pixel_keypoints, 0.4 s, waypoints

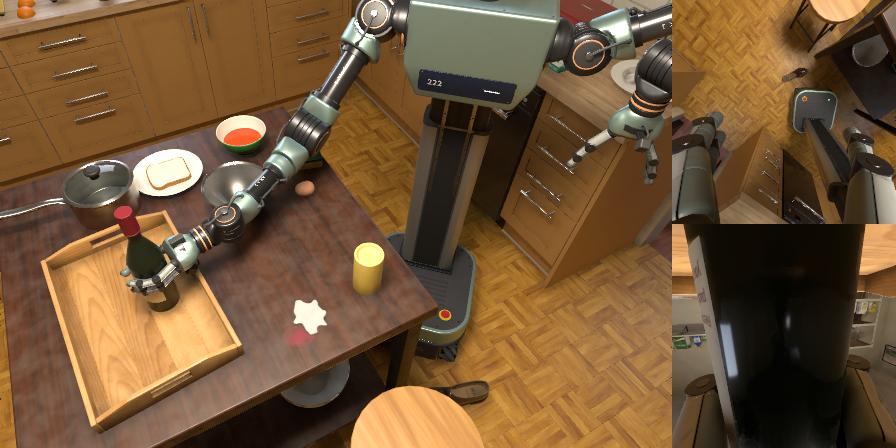R -430 118 1026, -79 51 -35, 62 61 -50, 24, tips 0 -25 144, 12 15 144, -12 15 144. L 569 -116 1006, 0 66 75, -96 -22 19, 126, tips 0 75 145, 12 -74 147, -12 -74 147. Camera 974, 0 -66 -75

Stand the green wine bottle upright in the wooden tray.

R349538501295576499300590506t500519494i500488496m500492498 L800345501736405500810426500
